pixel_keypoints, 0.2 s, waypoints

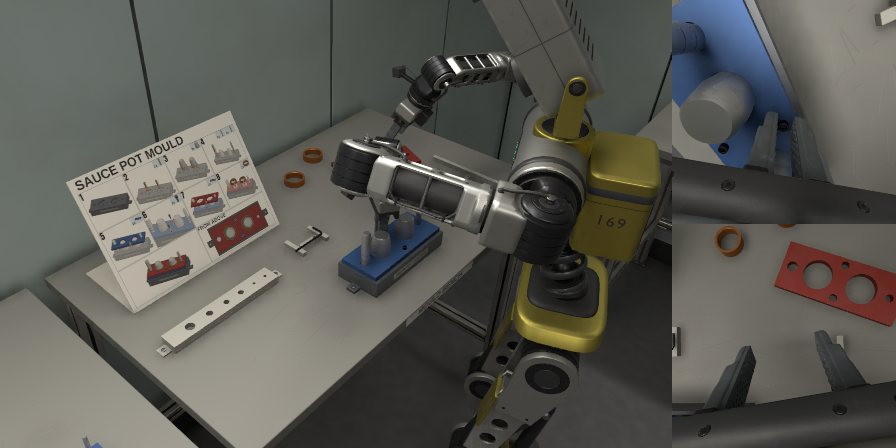R 146 -224 1571, -40 55 73, 54 -50 68, 60. L 102 17 1446, -1 80 60, -20 -59 78, 14. Base. Camera 944, 1 -80 -60

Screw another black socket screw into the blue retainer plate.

R581315500549374500565355500 L547445500538504498548515501 B500500500
